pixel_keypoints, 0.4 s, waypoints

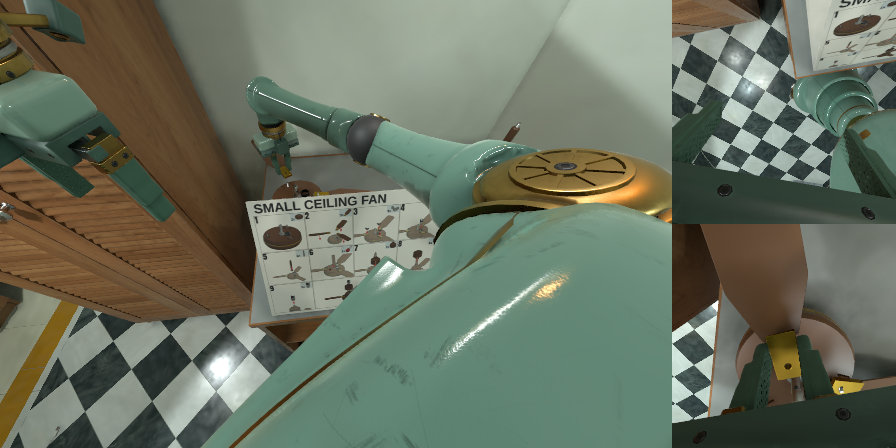R -164 -174 696, 1 60 80, 83 -46 33, 25. L -248 -32 253, 0 58 81, 96 24 -17, 110. Base. Head -46 54. Camera 1396, 0 -58 -81

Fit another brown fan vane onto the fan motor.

R438372536444423539449420526 L148281502 B500500500
